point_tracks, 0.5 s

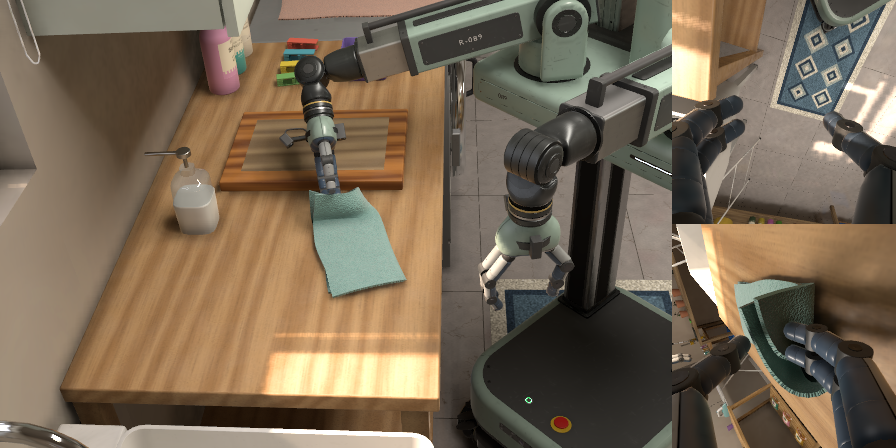R -10 -63 1666, 15 96 -22, -1 23 97, 30, tips 0 -39 146, 12 8 147, -12 8 147. L 280 101 1282, 9 77 63, 99 -15 4, 70, tips 0 44 146, 12 -43 147, -12 -43 146. Camera 1051, -9 -78 -62
0: (320.6, 132.1, 1.693)
1: (330.0, 186.9, 1.641)
2: (329.8, 193.8, 1.690)
3: (0.000, -0.039, 0.146)
4: (0.012, 0.008, 0.147)
5: (-0.012, 0.008, 0.147)
10: (527.4, 228.8, 1.207)
11: (552.7, 286.4, 1.284)
12: (493.5, 295.4, 1.280)
13: (0.000, 0.044, 0.146)
14: (0.012, -0.043, 0.147)
15: (-0.012, -0.043, 0.146)

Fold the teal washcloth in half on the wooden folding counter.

0: (320.9, 133.9, 1.693)
1: (330.2, 188.9, 1.643)
2: (330.1, 195.5, 1.690)
4: (0.012, 0.005, 0.145)
5: (-0.012, 0.005, 0.145)
10: (527.4, 228.7, 1.207)
11: (552.7, 286.4, 1.284)
12: (493.5, 295.4, 1.280)
15: (-0.012, -0.043, 0.147)
